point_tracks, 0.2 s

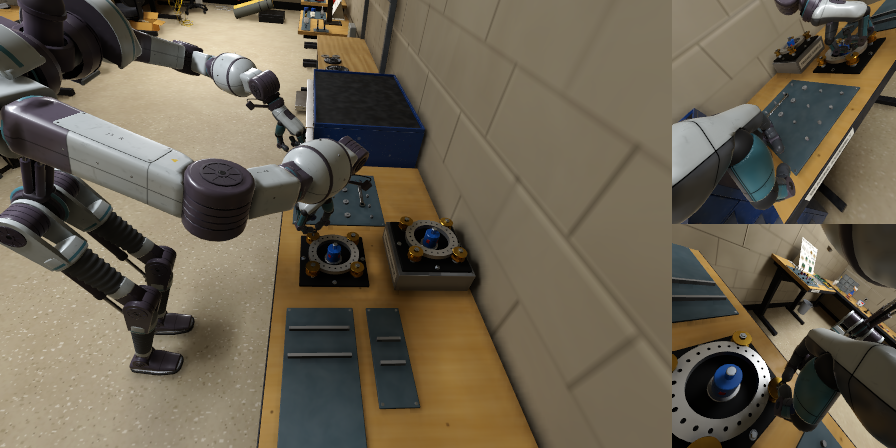R -71 18 1007, -9 75 66, -87 27 -42, 0, tips 25 42 133, 28 69 135, 9 55 81. L -170 -274 1263, -8 74 66, -93 -30 22, 9, tips 24 -37 133, 27 -79 135, 8 -54 93. Base. Camera 1554, 8 -74 -66
0: (313.6, 197.6, 0.928)
1: (314.8, 228.0, 1.011)
2: (308.9, 229.8, 1.003)
3: (0.025, 0.042, 0.133)
4: (0.028, 0.069, 0.135)
5: (0.009, 0.055, 0.081)
10: (290.4, 121.9, 1.184)
11: (287.2, 150.6, 1.267)
12: (294.0, 152.5, 1.260)
13: (0.024, -0.037, 0.133)
14: (0.027, -0.079, 0.135)
15: (0.008, -0.054, 0.093)
base: (0.000, 0.000, 0.000)

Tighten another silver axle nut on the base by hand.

0: (312.8, 197.1, 0.929)
1: (314.6, 227.9, 1.011)
2: (308.7, 229.7, 1.003)
3: (0.026, 0.046, 0.132)
4: (0.028, 0.066, 0.133)
10: (290.4, 121.7, 1.184)
11: (287.3, 150.4, 1.266)
12: (294.0, 152.3, 1.260)
